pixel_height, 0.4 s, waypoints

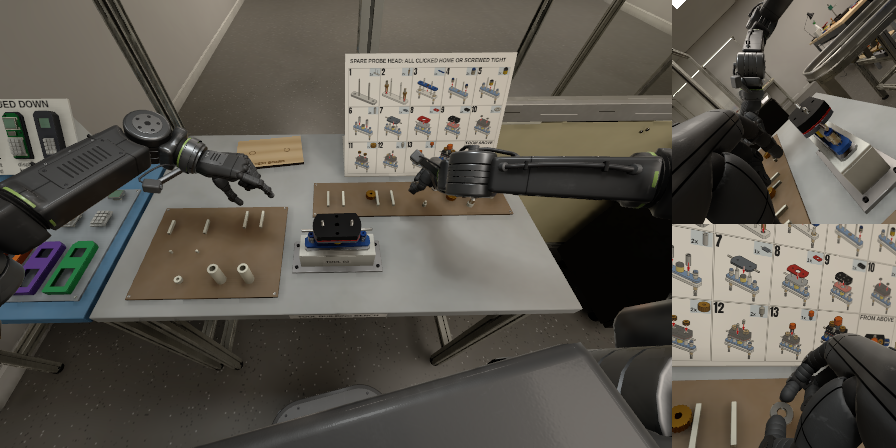R 179 445 444, -40 89 22, 49 0 87, 6, tips 15 25 91, 15 51 91, 6 36 55, -8 34 50, -17 32 45. L -165 404 364, 43 90 -6, -90 43 12, 46, tips 12 1 103, 13 -79 103, 5 -36 62, -8 -33 55, -18 -32 50. Base. Head -13 53. Camera 538, 0 80 59, 100 0 0

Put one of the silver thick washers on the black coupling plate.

R383194132500442501494t500505497i500496498m500500500r500500500l500500500 L253197133500500500499t500500500i500501500m500500500r500500499l500500500 B500500500 E500500
